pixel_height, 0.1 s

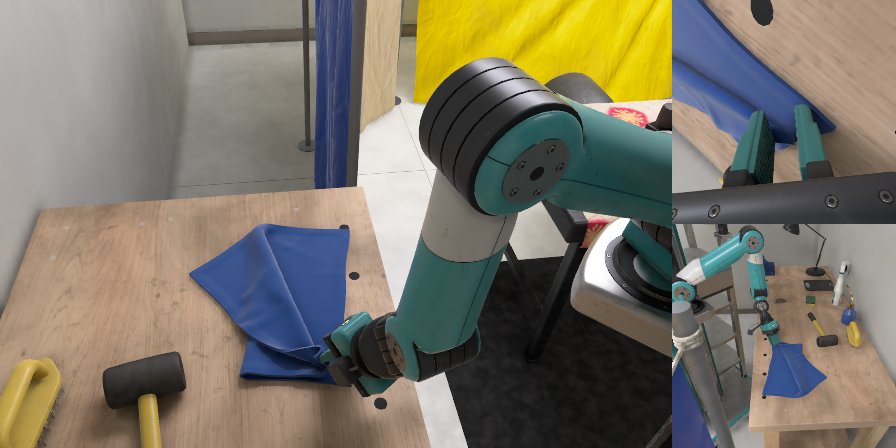R 18 693 464, -40 82 41, 58 57 -58, 21. Camera 944, 1 68 73, 100 -2 0

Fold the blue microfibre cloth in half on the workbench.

R344357266500499500508
